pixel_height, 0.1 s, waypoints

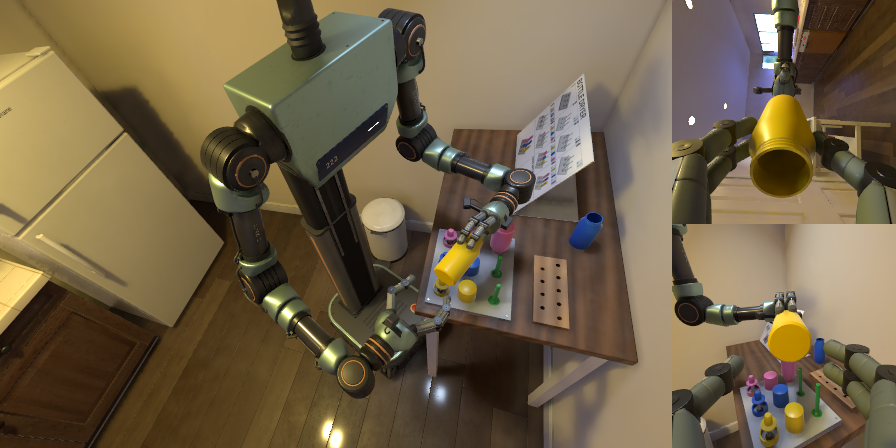R 44 693 323, 71 0 71, 71 0 -71, 73, tips 0 -46 145, 12 44 147, -12 44 146. L 149 693 421, -71 0 -71, 0 100 0, 48, tips 0 32 145, 12 -32 147, -12 -33 146. Base. Camera 994, -18 77 61, 97 23 0

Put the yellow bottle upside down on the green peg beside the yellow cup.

R430287301500500500501t500500500i500500500m500500500 L465248300500500500486t500484495i500514497m500515497 B500500500
